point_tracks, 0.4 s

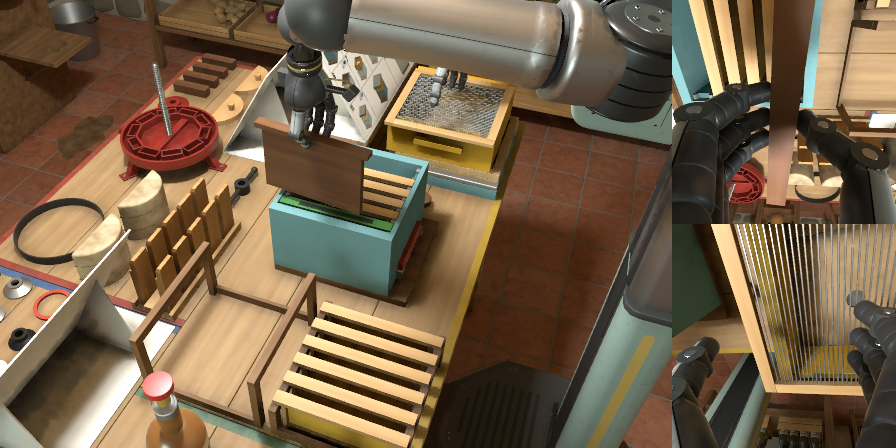R 252 -311 1540, -8 82 56, 45 -48 76, 110, tips 0 -65 145, 23 63 147, 0 63 147, -23 63 147. L -48 -164 1230, 3 68 73, -45 66 -60, 16, tips 0 17 144, 23 -17 146, 0 -17 146, -23 -17 146. Base. Camera 1084, -1 -72 -69
0: (452.4, 38.9, 1.472)
1: (434.0, 98.7, 1.491)
2: (451.9, 80.6, 1.589)
3: (0.000, -0.065, 0.145)
4: (0.023, 0.063, 0.147)
5: (0.000, 0.063, 0.147)
6: (-0.023, 0.063, 0.147)
10: (305.2, 80.4, 1.142)
11: (304.8, 140.4, 1.219)
12: (314.0, 129.0, 1.241)
13: (0.000, 0.017, 0.144)
14: (0.023, -0.017, 0.146)
15: (0.000, -0.017, 0.146)
16: (-0.023, -0.017, 0.146)
base: (0.000, 0.000, 0.000)

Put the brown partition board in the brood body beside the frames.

0: (452.6, 38.9, 1.471)
1: (434.2, 98.7, 1.490)
2: (452.2, 80.5, 1.588)
10: (305.4, 80.2, 1.141)
11: (306.9, 137.8, 1.222)
12: (312.4, 131.1, 1.235)
13: (0.000, -0.003, 0.134)
14: (0.023, -0.005, 0.142)
15: (0.000, -0.006, 0.142)
16: (-0.023, -0.005, 0.142)
base: (-0.014, -0.062, 0.025)
